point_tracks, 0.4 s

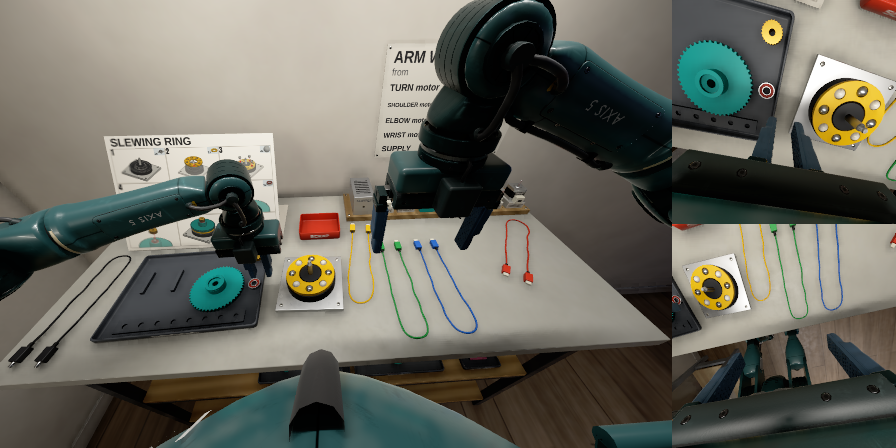R 116 23 314, 0 75 66, 100 -4 4, 110. L -158 98 481, 0 75 66, 100 -6 7, 22. Base. Camera 480, 0 -75 -66
0: (448.1, 157.6, 0.234)
1: (372.4, 241.6, 0.311)
2: (465.6, 237.9, 0.317)
10: (244.8, 227.5, 0.401)
11: (269.9, 268.8, 0.482)
12: (249.8, 270.3, 0.479)
base: (0.000, 0.000, 0.000)

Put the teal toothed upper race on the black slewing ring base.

0: (448.0, 157.6, 0.234)
1: (372.4, 241.6, 0.311)
2: (465.6, 237.9, 0.316)
10: (198.6, 227.6, 0.409)
11: (230.8, 268.2, 0.490)
12: (210.8, 269.6, 0.487)
